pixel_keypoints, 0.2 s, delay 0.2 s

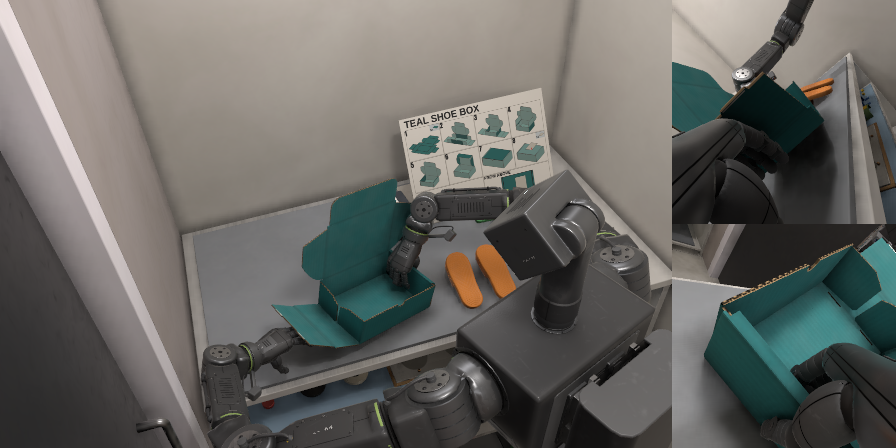R 180 144 1558, 12 70 71, -66 59 -47, 4, tips 15 31 104, 20 49 105, 4 47 102, -10 44 102, -23 47 91. L -87 293 1377, 44 43 79, -64 76 -6, 66, tips 13 0 105, 18 -78 106, 4 -78 105, -11 -79 102, -24 -80 90. Base. Camera 1203, -9 -74 -67

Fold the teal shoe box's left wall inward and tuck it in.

R566543500572584501567591504t500531483i496483492m500496498r500498499l500500500 L432672501447718500473671501t500500500i500500500m499499501r500500500l500500500 B500500500
